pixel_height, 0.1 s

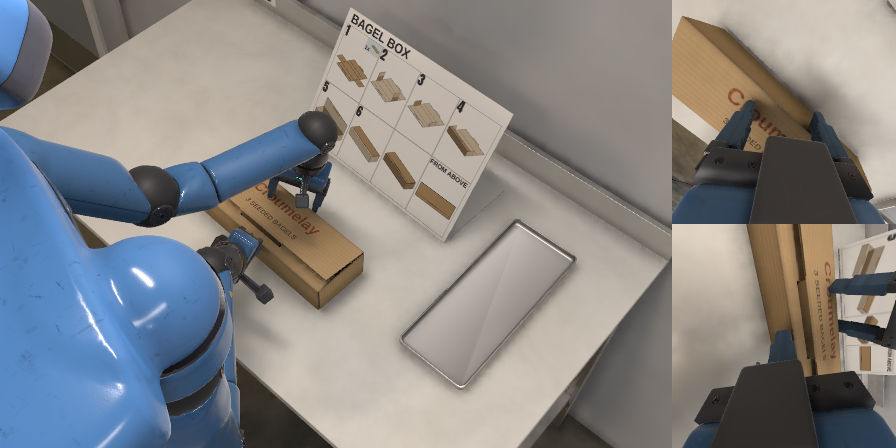R -154 1287 880, 22 71 67, 52 -67 53, 0. L -78 1276 994, -21 97 12, 94 24 -24, 80. Base. Camera 1356, 0 81 59, 100 0 0

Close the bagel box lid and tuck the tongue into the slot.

R252247069500500500500 L293197078499501498499 B500500500
